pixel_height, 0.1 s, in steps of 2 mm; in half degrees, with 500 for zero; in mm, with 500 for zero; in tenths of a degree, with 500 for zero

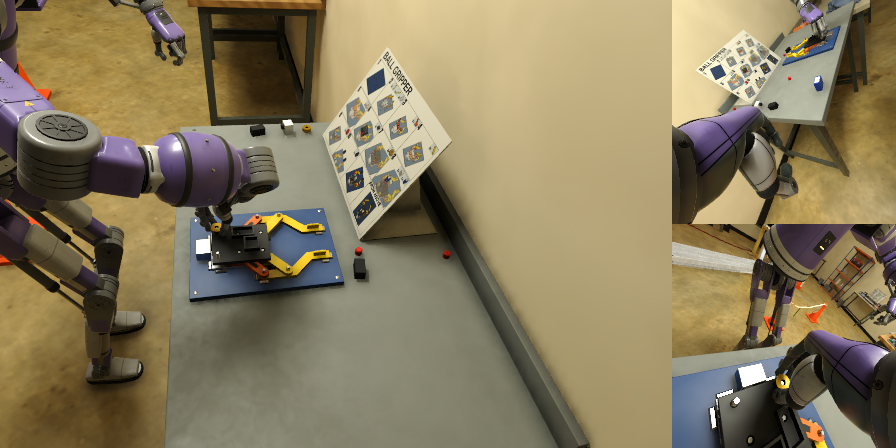R -183 682 656, 0 100 -1, -82 0 57, 18, tips 15 30 124, 24 62 126, 6 63 125, -10 40 60. L -415 618 1230, -1 100 -1, -84 -1 54, 17, tips 17 -25 107, 17 -69 108, 6 -44 74, -10 -40 66. Base. Camera 1575, 7 70 71, 100 -10 0

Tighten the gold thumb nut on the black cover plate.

R216226447501557499485t502518494i498489497m500491496r500500498 L170063479500500500501t500500500i500500500m500500500r500500499 B500500500
